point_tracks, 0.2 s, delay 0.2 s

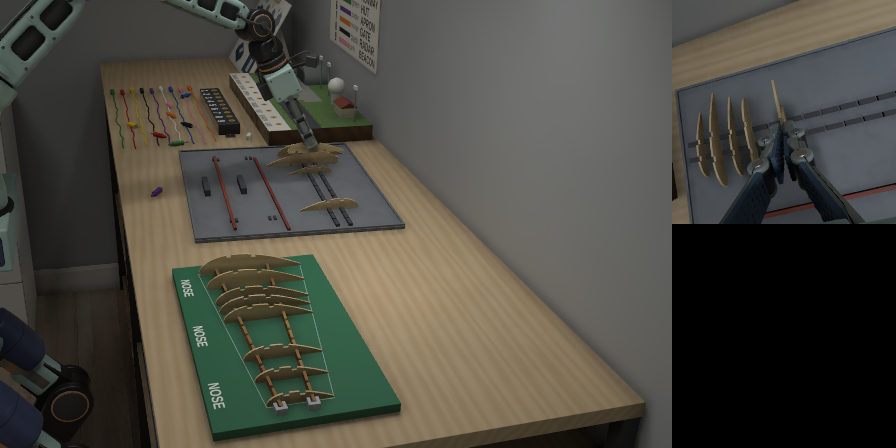R -60 -187 1836, 38 79 49, 24 43 -87, 2. Base. Camera 1537, 3 -91 -42
0: (285.7, 91.6, 1.778)
1: (307.0, 136.7, 1.846)
2: (309.1, 140.1, 1.827)
base: (0.000, 0.000, 0.000)

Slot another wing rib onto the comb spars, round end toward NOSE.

0: (280.3, 99.1, 1.683)
1: (302.6, 146.8, 1.749)
2: (304.5, 150.1, 1.732)
